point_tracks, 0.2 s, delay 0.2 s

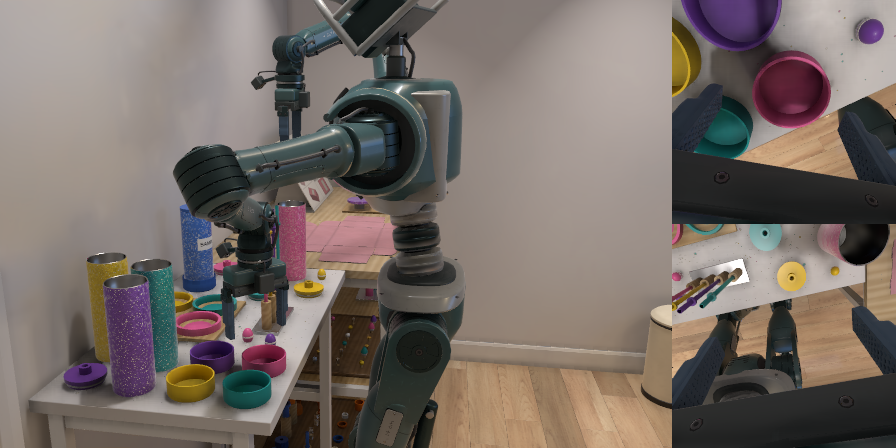R -107 -199 1541, 0 97 25, 17 -25 95, 110. L -151 192 1229, -1 97 24, 80 -14 58, 100. Base. Camera 587, 0 -97 -25
0: (289.0, 87.5, 1.511)
1: (283.2, 142.6, 1.479)
2: (296.0, 135.8, 1.603)
10: (253.8, 263.6, 1.200)
11: (282.3, 317.2, 1.264)
12: (226.9, 331.7, 1.194)
base: (0.000, 0.000, 0.000)

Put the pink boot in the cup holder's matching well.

0: (288.9, 87.6, 1.511)
1: (283.2, 142.7, 1.480)
2: (296.0, 135.9, 1.604)
10: (257.6, 276.3, 1.202)
11: (286.3, 329.3, 1.264)
12: (230.4, 344.1, 1.197)
